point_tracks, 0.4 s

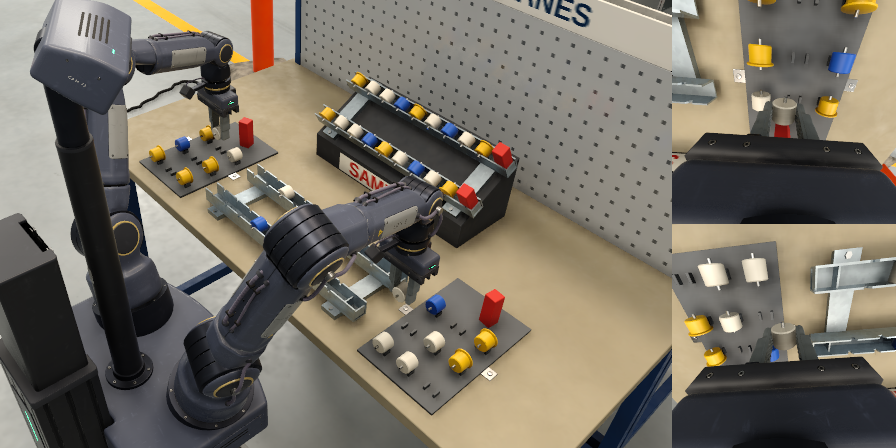R 129 129 1312, -4 76 64, -67 -50 55, 31. L -291 -233 1715, -4 76 65, -67 -50 55, 31. Base. Camera 1025, 4 -76 -65
0: (409.0, 243.9, 1.235)
1: (411.8, 297.9, 1.298)
2: (392.4, 283.0, 1.326)
10: (215.9, 87.7, 1.637)
11: (213.4, 125.8, 1.729)
12: (225.3, 134.6, 1.701)
base: (0.000, 0.000, 0.000)

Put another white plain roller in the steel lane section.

0: (380.0, 212.1, 1.293)
1: (378.1, 261.0, 1.365)
2: (371.1, 255.7, 1.376)
10: (219.7, 102.3, 1.570)
11: (220.5, 144.1, 1.653)
12: (225.4, 147.7, 1.642)
